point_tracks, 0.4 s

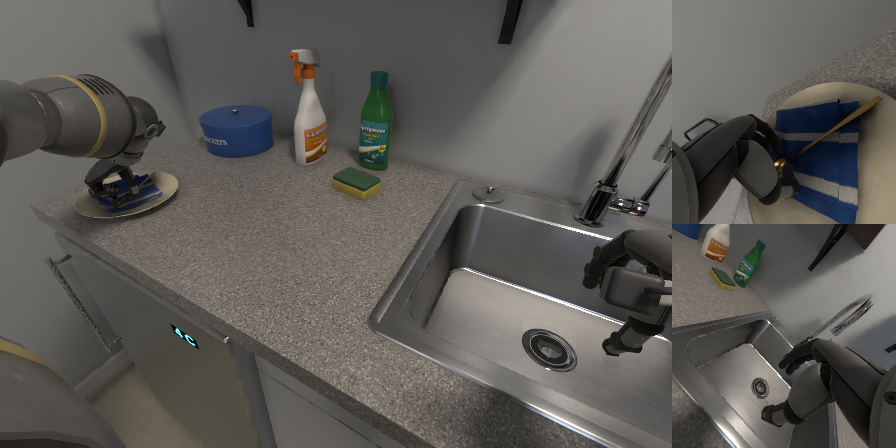R 236 75 286, 6 70 71, 35 -68 64, 51, tips 12 7 104, 20 71 105, 6 71 105, -8 34 55, -18 32 50. L -450 -50 691, 0 81 58, 100 1 -1, 9, tips 14 -24 90, 15 -55 92, 5 -36 62, -9 -35 55, -18 -34 49. Camera 1289, 0 -81 -58
0: (710.1, 207.2, 0.201)
1: (614.8, 346.5, 0.263)
2: (600.0, 277.1, 0.309)
3: (0.012, 0.007, 0.104)
4: (0.020, 0.071, 0.105)
5: (0.006, 0.071, 0.105)
6: (-0.008, 0.034, 0.055)
7: (-0.018, 0.032, 0.050)
10: (96.8, 144.8, 0.621)
11: (127.9, 199.1, 0.691)
12: (114.3, 199.0, 0.692)
13: (0.014, -0.024, 0.090)
14: (0.015, -0.055, 0.092)
15: (0.005, -0.036, 0.062)
16: (-0.009, -0.035, 0.055)
17: (-0.018, -0.034, 0.049)

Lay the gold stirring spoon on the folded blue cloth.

0: (710.4, 206.9, 0.201)
1: (615.0, 346.5, 0.263)
2: (600.1, 276.7, 0.309)
3: (0.012, 0.008, 0.104)
4: (0.021, 0.070, 0.105)
5: (0.006, 0.070, 0.106)
7: (-0.017, 0.032, 0.050)
10: (91.4, 134.6, 0.604)
11: (123.8, 191.4, 0.674)
12: (109.9, 191.3, 0.674)
16: (-0.009, -0.034, 0.055)
17: (-0.018, -0.033, 0.050)
